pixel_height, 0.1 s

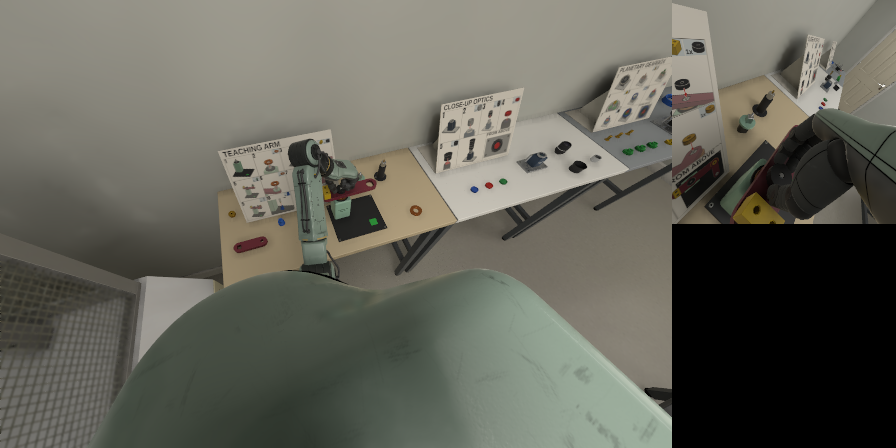R 17 655 533, 0 100 0, 89 0 46, 27, tips 20 33 148, 31 80 150, 8 80 150, -13 50 69. Base. Head -34 60. Camera 830, 0 87 50, 100 0 0

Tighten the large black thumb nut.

R340186176500507500498t499500500i500501500m500501500r500500501 B500500500 E501500
